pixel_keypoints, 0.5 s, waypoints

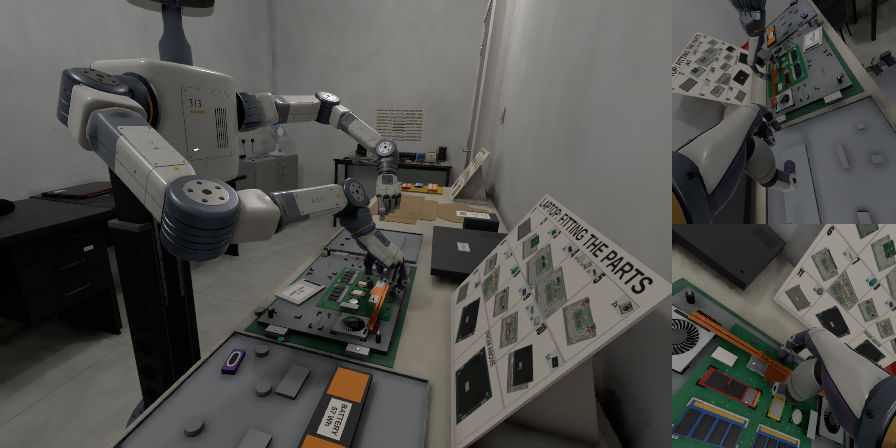R 106 143 749, -9 94 33, 94 19 -29, 38, tips 15 21 125, 24 75 125, 6 73 125, -10 41 63, -21 40 58. L 143 -19 1039, -3 95 30, 7 -30 95, 34, tips 15 -13 109, 15 -80 110, 6 -44 75, -10 -40 66, -21 -39 60. Base. Camera 380, 3 -95 -30

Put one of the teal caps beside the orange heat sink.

R552512495535580494556589496i500498500m500500500r500499503l501499502 L546434500543487496544492504t500500500i500500499m500500500r500500500l500500501
